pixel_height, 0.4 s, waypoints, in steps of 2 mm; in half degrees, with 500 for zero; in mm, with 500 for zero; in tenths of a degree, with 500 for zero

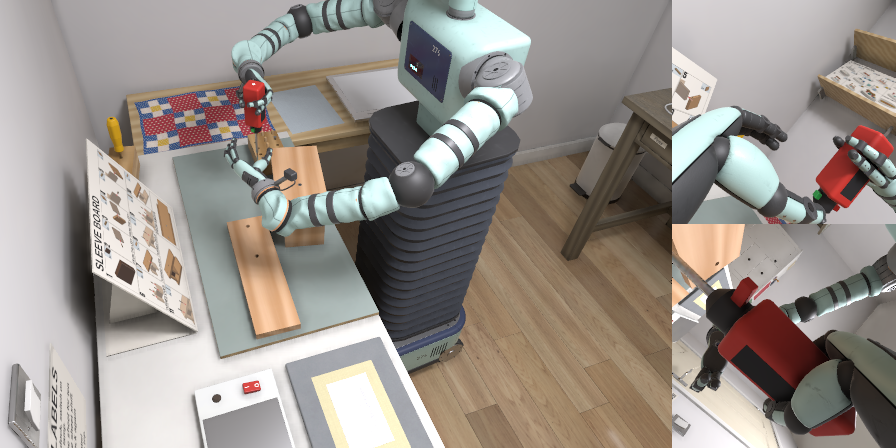R -175 688 1080, -37 3 -93, 93 0 -37, 18, tips 11 26 102, 17 68 109, 3 46 104. L -160 742 993, 6 -8 100, 98 21 -5, 70, tips 13 2 104, 18 -81 105, 4 -81 105. Base. Camera 1867, 3 70 71, 100 -5 0

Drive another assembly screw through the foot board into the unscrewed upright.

R245093582501525499485t505537480i500484498m501491497 L249147558475464525501t500500500i500499500m500500500 B500500500
